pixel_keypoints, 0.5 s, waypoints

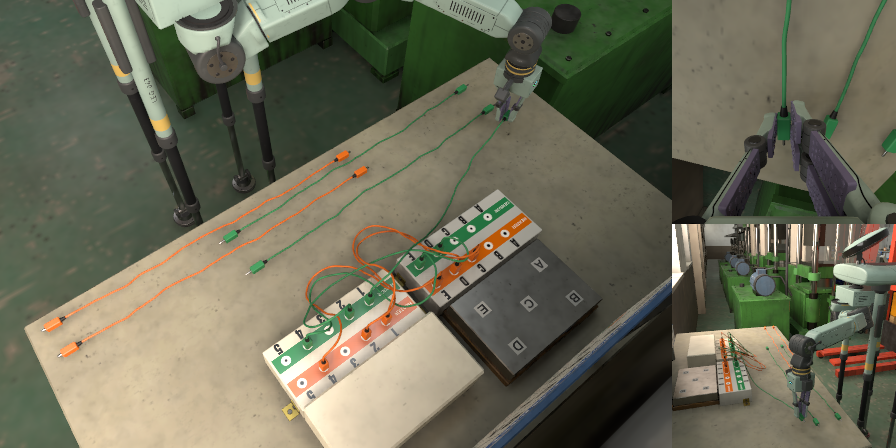R 413 -268 1279, 10 49 87, -79 -49 37, 13. Base. Camera 1009, 1 -52 -86

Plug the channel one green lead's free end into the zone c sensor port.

R676259484674340445665338445 B500500500
